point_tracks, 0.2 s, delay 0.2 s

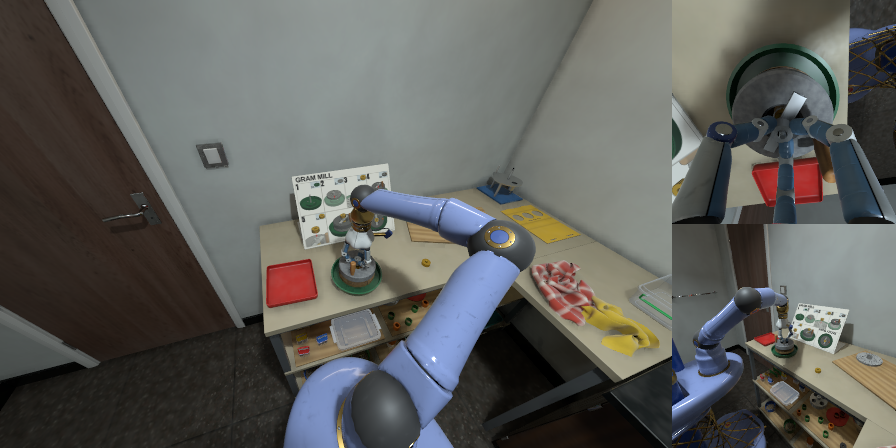R 76 124 775, 0 77 63, -45 57 -69, 16, tips 0 -18 145, 11 9 144, -12 10 144. Base. Camera 683, 0 -77 -64
0: (359.3, 232.9, 0.699)
1: (358.9, 255.2, 0.787)
2: (354.8, 262.3, 0.762)
3: (0.000, -0.018, 0.145)
4: (0.011, 0.009, 0.144)
5: (-0.012, 0.010, 0.144)
base: (0.000, 0.000, 0.000)

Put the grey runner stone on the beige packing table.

0: (359.6, 229.2, 0.690)
1: (358.4, 253.6, 0.774)
2: (355.9, 257.7, 0.759)
3: (0.000, 0.006, 0.129)
4: (-0.012, -0.009, 0.124)
5: (0.011, -0.010, 0.124)
